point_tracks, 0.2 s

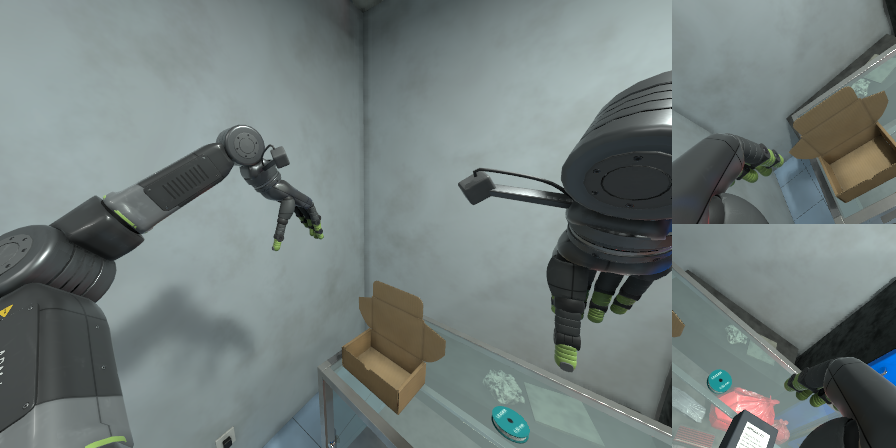R 270 123 264, 3 98 20, 70 -16 69, 96, tips 15 -12 123, 21 106 124, 4 106 125, -13 107 122, -28 104 102. L -83 35 508, 4 98 20, -70 17 -69, 96, tips 15 12 123, 21 -106 124, 4 -106 125, -13 -107 122, -28 -104 102. Base. Head 45 9. Camera 620, -3 -98 -20
0: (583.5, 228.4, 0.240)
1: (564.8, 356.0, 0.224)
2: (563.8, 306.8, 0.304)
3: (0.015, -0.012, 0.123)
4: (0.021, 0.106, 0.124)
5: (0.004, 0.106, 0.125)
6: (-0.013, 0.107, 0.122)
7: (-0.028, 0.104, 0.102)
10: (294.6, 184.7, 0.484)
11: (275.8, 244.3, 0.468)
12: (317.8, 233.2, 0.548)
13: (0.015, 0.012, 0.123)
14: (0.021, -0.106, 0.124)
15: (0.004, -0.106, 0.125)
16: (-0.013, -0.107, 0.122)
17: (-0.028, -0.104, 0.102)
base: (0.000, 0.000, 0.000)
head: (0.779, 0.166)

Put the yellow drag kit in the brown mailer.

0: (585.6, 228.3, 0.239)
1: (567.1, 356.5, 0.223)
2: (565.6, 307.0, 0.303)
10: (295.0, 184.2, 0.482)
11: (276.1, 244.0, 0.466)
12: (318.2, 233.0, 0.546)
base: (0.000, 0.011, -0.010)
